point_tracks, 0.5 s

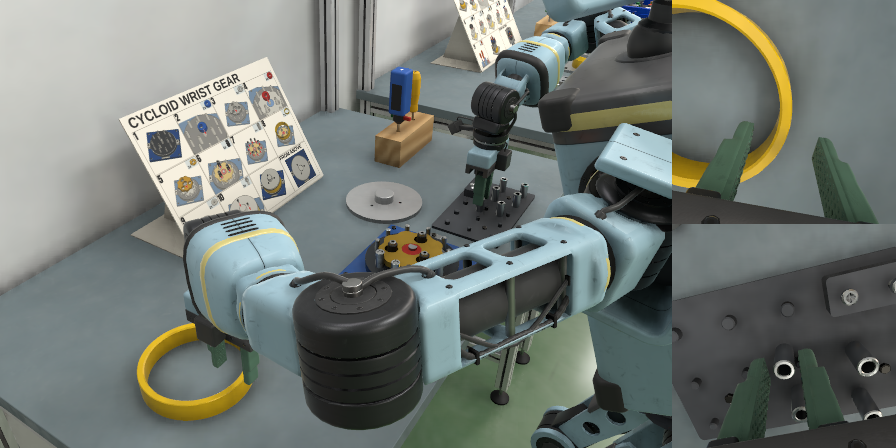R 308 -59 1279, 0 84 54, 55 -45 70, 24. L -141 197 841, 0 84 55, 84 30 -46, 47. Base. Camera 688, 0 -84 -54
0: (488.1, 143.4, 1.214)
1: (476.5, 199.4, 1.263)
2: (484.2, 190.7, 1.294)
10: (225.1, 298.0, 0.775)
11: (252.4, 374.2, 0.825)
12: (215.7, 354.7, 0.856)
base: (0.000, 0.000, 0.000)

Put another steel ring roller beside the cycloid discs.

0: (488.9, 138.4, 1.207)
1: (479.4, 192.5, 1.265)
2: (482.9, 188.6, 1.279)
10: (225.1, 298.0, 0.775)
11: (252.3, 374.2, 0.825)
12: (215.7, 354.8, 0.856)
